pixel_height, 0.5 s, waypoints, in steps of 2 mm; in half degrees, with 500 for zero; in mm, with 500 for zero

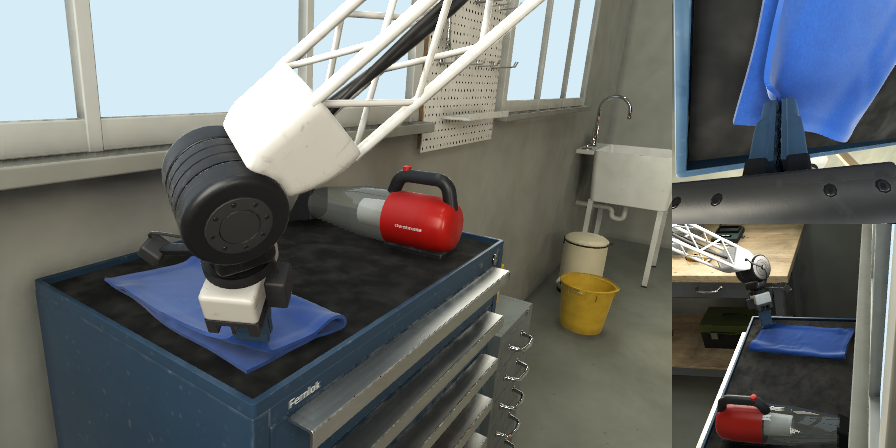R -84 268 503, 5 90 43, 12 -43 89, 2. Camera 1267, 1 28 96, 100 -3 0

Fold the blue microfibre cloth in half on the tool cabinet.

R251332498509499499522
